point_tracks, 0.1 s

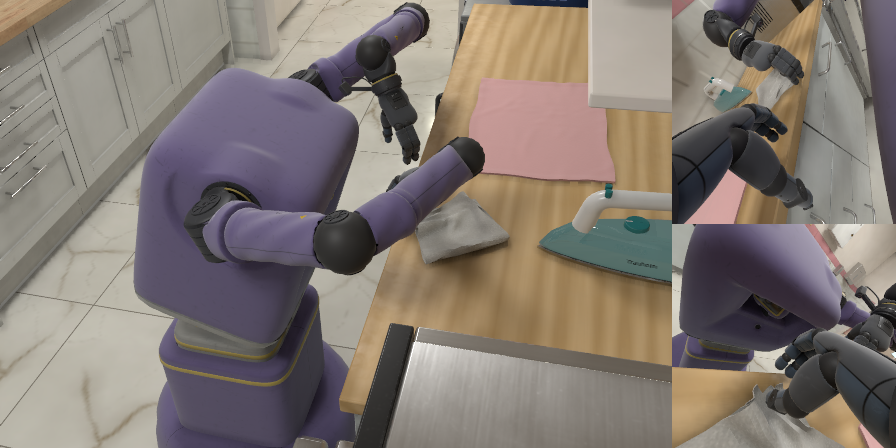R 141 -25 1356, 0 74 67, -62 -53 58, 28, tips 17 18 105, 26 62 107, 7 62 107. L 134 -164 1494, 15 75 65, -47 -52 71, 75, tips 17 5 106, 26 -85 107, 7 -85 107. Camera 1730, -6 -79 -61
0: (413.2, 159.9, 1.275)
1: (417.2, 216.5, 1.342)
2: (400.1, 203.6, 1.370)
3: (0.017, 0.018, 0.105)
4: (0.026, 0.062, 0.107)
5: (0.007, 0.062, 0.107)
10: (392.6, 96.7, 1.417)
11: (386.5, 135.9, 1.528)
12: (410.3, 155.8, 1.460)
13: (0.017, 0.005, 0.106)
14: (0.026, -0.085, 0.107)
15: (0.007, -0.085, 0.107)

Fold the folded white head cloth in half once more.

0: (410.5, 160.3, 1.277)
1: (414.7, 216.9, 1.343)
2: (397.6, 203.9, 1.371)
10: (392.7, 96.7, 1.417)
11: (386.5, 135.8, 1.528)
12: (410.5, 155.9, 1.460)
14: (0.026, -0.086, 0.107)
15: (0.007, -0.086, 0.107)
